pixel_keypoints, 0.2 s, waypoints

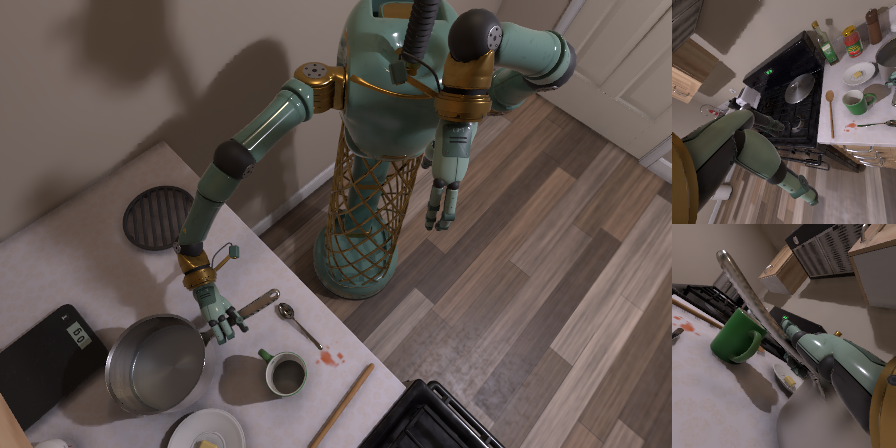R -214 226 776, 27 82 50, 25 44 -86, 0, tips 54 81 66, 19 47 73, 4 43 68. L 133 -44 538, -5 44 90, 0 -90 44, 81, tips 13 10 103, 18 -89 104, 3 -89 105. Camera 875, 5 -44 -90

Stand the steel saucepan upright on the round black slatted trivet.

R370601498395662496395672496t500499501i500497495m500499496 L620371500
